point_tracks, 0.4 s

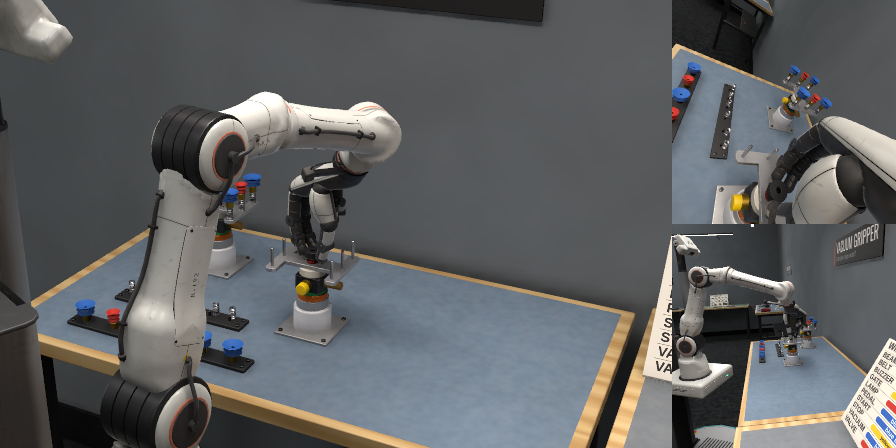R -40 44 1746, -1 91 40, -57 -34 75, 22, tips 21 43 177, 33 88 178, 9 84 178, -14 57 93, -30 55 84. Camera 917, 1 -91 -41
0: (313.6, 186.5, 1.697)
1: (319.6, 251.1, 1.730)
2: (307.1, 242.9, 1.762)
3: (0.021, 0.043, 0.177)
4: (0.033, 0.088, 0.178)
5: (0.009, 0.084, 0.178)
6: (-0.014, 0.057, 0.093)
7: (-0.030, 0.055, 0.084)

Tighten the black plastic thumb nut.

0: (313.8, 187.2, 1.697)
1: (315.1, 250.5, 1.734)
2: (311.4, 244.9, 1.756)
3: (0.023, 0.057, 0.173)
4: (0.033, 0.081, 0.177)
5: (0.009, 0.079, 0.176)
6: (-0.014, 0.057, 0.086)
7: (-0.029, 0.056, 0.077)
